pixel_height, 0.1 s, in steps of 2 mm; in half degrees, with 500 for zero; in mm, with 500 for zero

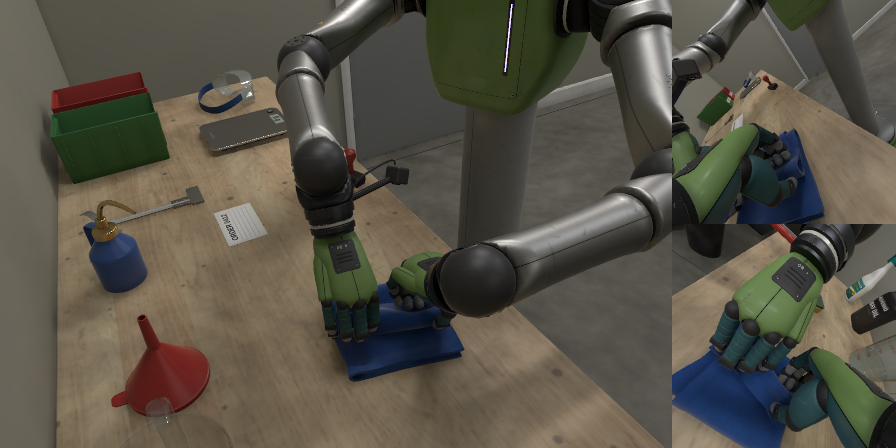R -16 536 524, -4 99 16, 27 17 -95, 27, tips 15 25 124, 21 67 125, 4 67 125, -13 68 121, -28 70 110. L 88 535 525, -4 99 16, 27 17 -95, 26, tips 15 -26 124, 21 -67 125, 4 -67 125, -12 -68 121, -28 -70 110. Camera 1476, -5 58 81, 100 9 0

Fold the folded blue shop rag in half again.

R357314471498500499509t500494500i500507500m500507500r500507500l500507500 L431308472498500499509t500507500i500494500m500493500r500493500l500493500
